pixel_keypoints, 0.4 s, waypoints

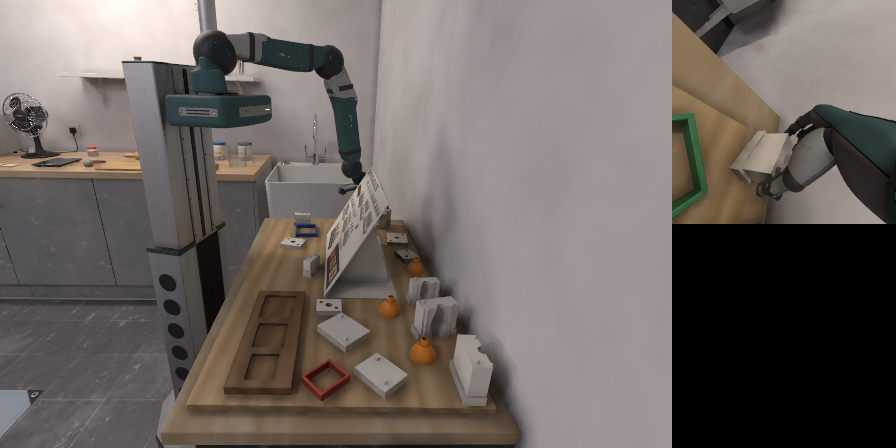R 188 -47 1400, 43 90 9, 47 -31 83, 53, tips 15 0 124, 15 93 126, 6 43 74. Base. Camera 528, 2 -93 -36

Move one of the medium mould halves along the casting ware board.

R533440500544484508548478493t501525499i502475499m500500497 B500500500
